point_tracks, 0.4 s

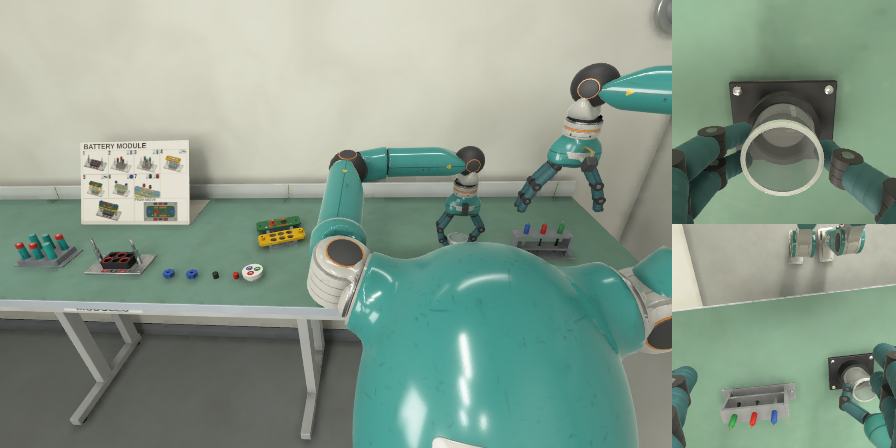R 463 -41 753, 5 86 51, -99 -4 16, 126, tips 0 -75 146, 12 74 147, -12 74 147. L 339 46 1009, 5 86 51, 99 3 -16, 46, tips 0 32 145, 12 -31 146, -12 -31 146. Camera 645, -5 -86 -51
0: (574.8, 147.5, 0.691)
1: (596.8, 204.2, 0.741)
2: (520.5, 202.3, 0.764)
3: (0.000, -0.075, 0.146)
4: (0.012, 0.074, 0.147)
5: (-0.012, 0.074, 0.147)
10: (462.3, 201.2, 0.947)
11: (469.0, 240.0, 1.004)
12: (444.5, 239.0, 1.014)
13: (0.000, 0.032, 0.145)
14: (0.012, -0.031, 0.146)
15: (-0.012, -0.031, 0.146)

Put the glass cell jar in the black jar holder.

10: (462.2, 203.3, 0.950)
11: (466.5, 241.7, 1.008)
12: (446.9, 240.9, 1.016)
14: (0.012, -0.032, 0.147)
